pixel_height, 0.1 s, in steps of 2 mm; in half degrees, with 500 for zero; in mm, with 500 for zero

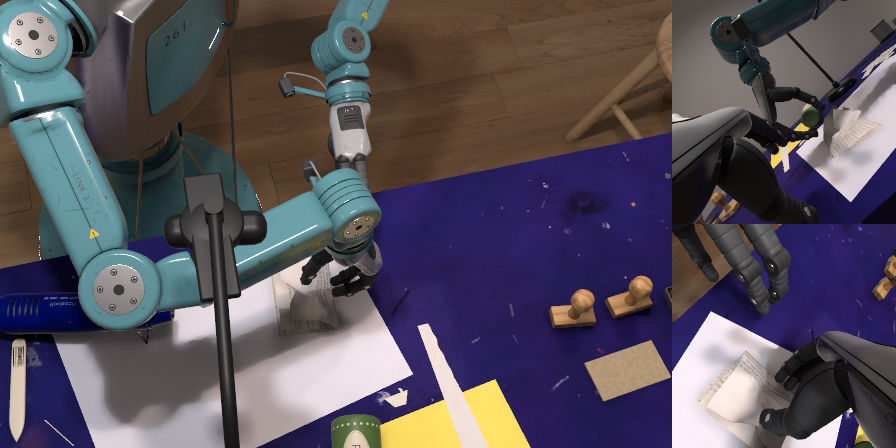R 65 1252 597, -51 85 -12, 84 52 13, 35, tips 15 22 124, 21 72 126, 4 72 126. L 102 1251 728, 10 82 -57, -14 58 81, 79, tips 15 0 124, 21 -94 126, 4 -93 125. Camera 2065, 6 88 48, 100 -7 0

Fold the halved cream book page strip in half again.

R323279407500500500501t500499501i500500500m500501501 L348198407500500500501t500500500i500500500m500501500
